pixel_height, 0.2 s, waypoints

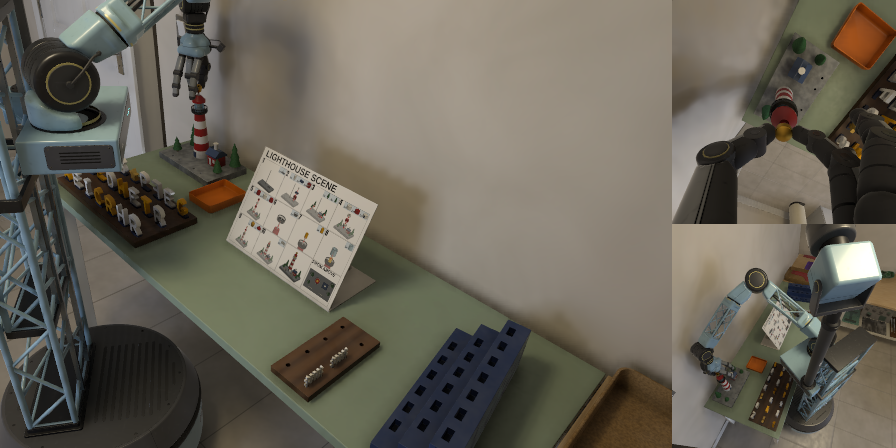R -422 658 1863, 0 100 0, -29 0 -96, 19, tips 0 -23 176, 30 94 176, 0 20 178, -30 95 176. Base. Camera 951, 4 54 84, 100 -8 0

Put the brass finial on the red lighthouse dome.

R197085288500500500486t500506498i500500500m500489496r500500500 B500500500
